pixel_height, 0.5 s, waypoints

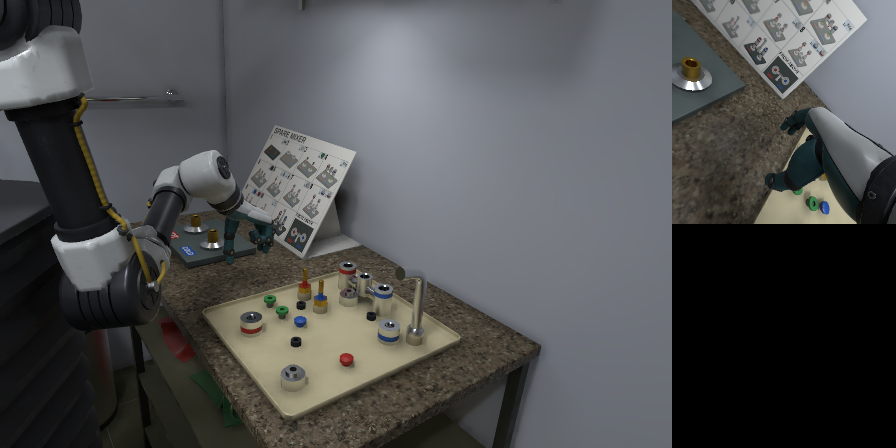R -168 424 918, -1 100 1, 64 0 77, 73, tips 15 3 124, 24 91 125, 7 91 125, -10 40 66, -21 39 59. Base. Camera 512, 2 36 93, 100 -5 0

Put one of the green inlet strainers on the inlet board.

R279285075499549500500t500500500i500500500m500500500r500500500l500500500 B500500500
